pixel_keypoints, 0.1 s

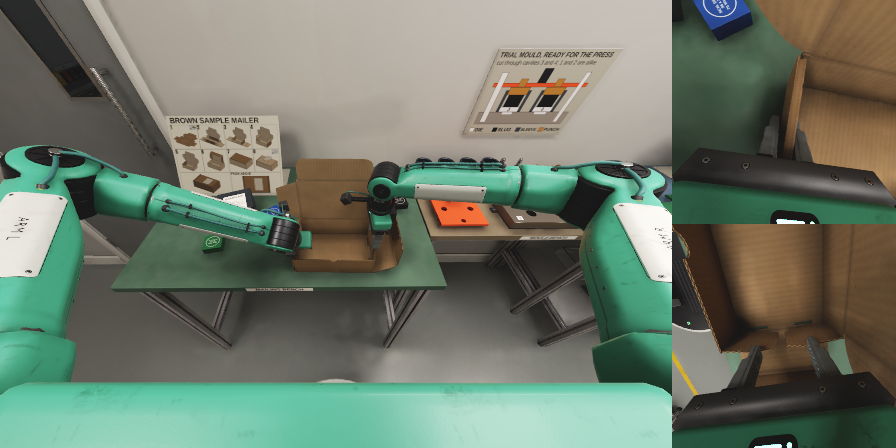R 116 36 685, 0 66 75, -4 -75 66, 61. L -124 66 733, 1 20 98, 100 0 -1, 14. Base. Head 0 48. Camera 616, 0 -67 -74

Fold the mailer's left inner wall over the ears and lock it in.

R542478512539537505535503514 L454525518464533515457533514 B500500500
